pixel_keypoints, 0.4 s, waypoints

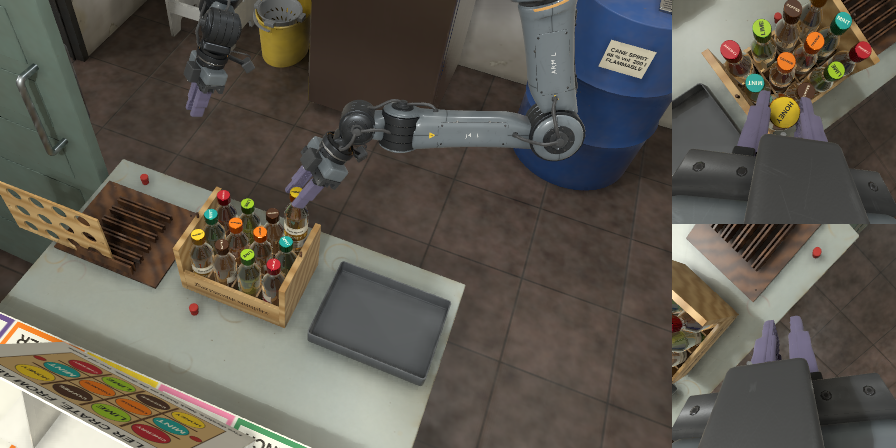R -323 -266 1436, -40 70 59, -52 -70 49, 15. L -81 -59 1292, -59 64 48, -39 -75 53, 29. Base. Camera 2134, 6 -60 -80

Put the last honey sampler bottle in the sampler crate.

R374259500 L494421533458470529464489534 B500500500
